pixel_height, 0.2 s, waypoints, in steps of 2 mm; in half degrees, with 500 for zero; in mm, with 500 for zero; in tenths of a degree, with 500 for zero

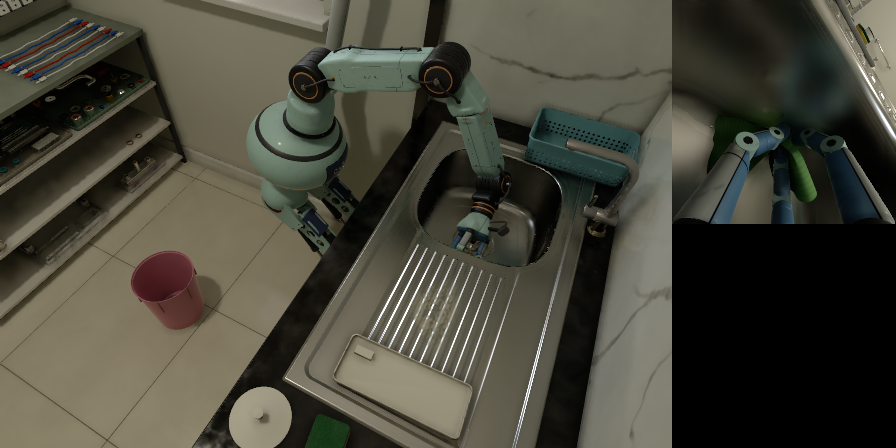R 322 970 661, -42 44 -80, -91 -28 32, 6, tips 0 -1 146, 0 16 145, -15 5 140. Base. Camera 1714, -1 77 64, 100 1 0

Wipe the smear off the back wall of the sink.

R449262372500501500509t500523484i481473478m515496492
